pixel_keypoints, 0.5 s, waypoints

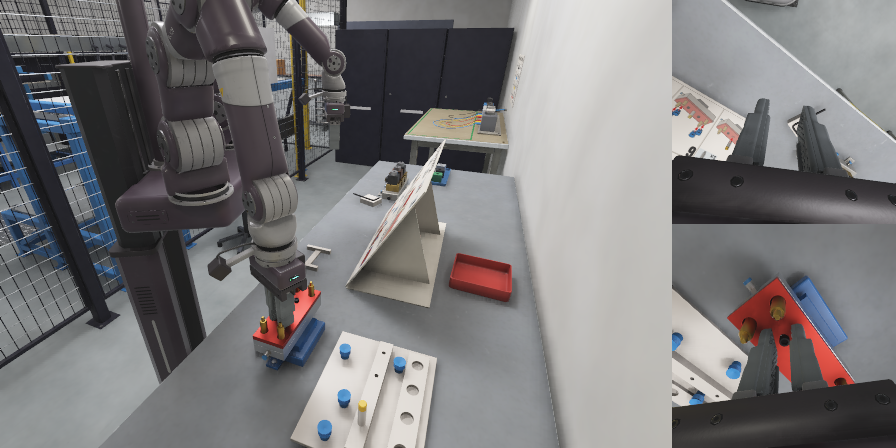R -95 159 593, 0 88 47, -66 -35 66, 17. L -7 -245 1040, -1 88 47, -9 -46 88, 30. Base. Camera 1353, 0 -89 -47

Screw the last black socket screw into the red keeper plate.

R439549501451638512438631489 L497317500 B500500500
